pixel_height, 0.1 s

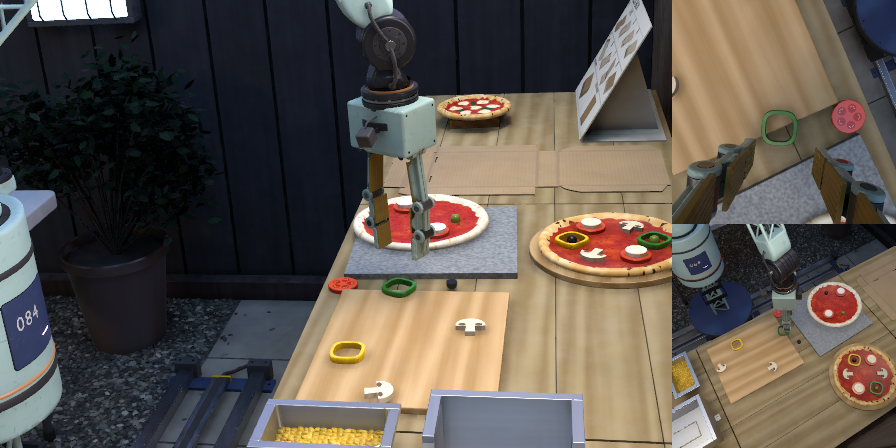R 52 684 1551, 1 100 1, -72 0 70, 70. Camera 780, -3 39 92, 100 8 0

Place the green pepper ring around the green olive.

R395254075499493501500
